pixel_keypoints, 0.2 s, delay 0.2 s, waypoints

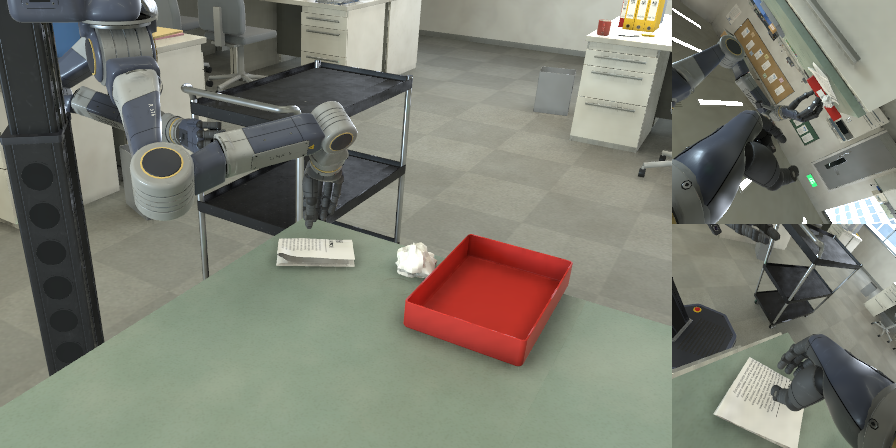R -52 -13 1303, -14 93 34, -3 -35 94, 27, tips 15 26 124, 21 67 126, 4 67 125, -13 68 122, -27 70 109. L -208 -171 1436, 100 0 6, -6 -36 93, 26, tips 15 -19 124, 15 -75 125, 6 -44 74, -10 -40 66, -21 -39 59. Camera 629, 3 -90 -44

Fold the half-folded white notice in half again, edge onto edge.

R480434517473526515473512519t500500500i500500500m500500500r500500500l500500500 L348381500404376502403386498t500500500i500500500m500500499r500500500l500500499
